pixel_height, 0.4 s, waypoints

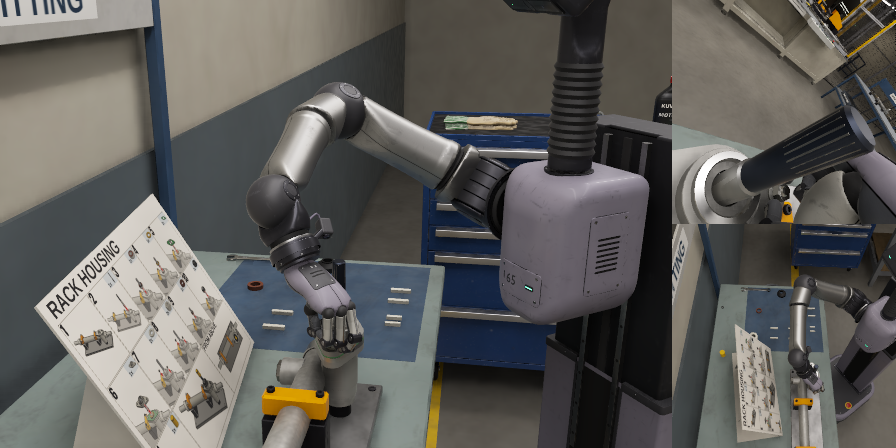R -9 435 807, 0 100 0, 66 0 -75, 10, tips 15 24 90, 15 56 91, 5 36 61, -9 34 55. Base. Camera 572, 0 31 95, 100 1 0

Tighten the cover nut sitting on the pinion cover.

R333349137501419500501t500499500i500500500m500500501r500500500 B500500500
